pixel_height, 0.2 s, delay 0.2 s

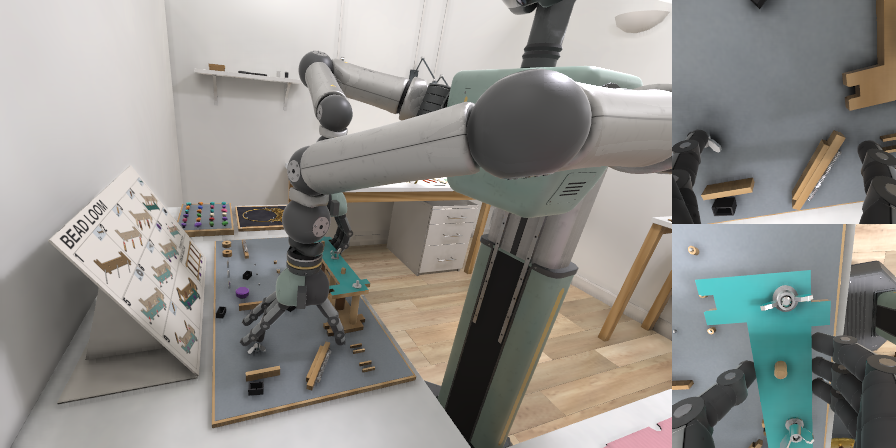R 1 345 720, 1 100 0, 93 -1 36, 45, tips 0 -32 145, 23 31 147, 0 31 147, -23 31 147. L -30 419 478, 0 100 0, 100 0 4, 126, tips 0 76 144, 23 -102 129, 0 -75 146, -23 -96 135. Camera 456, 3 37 93, 100 -9 0

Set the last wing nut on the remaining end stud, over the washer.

R323245110500500500496t500502500i500498500m500498500r500498500 L283326059500492500500t500500500i500500500m500500500r500496496
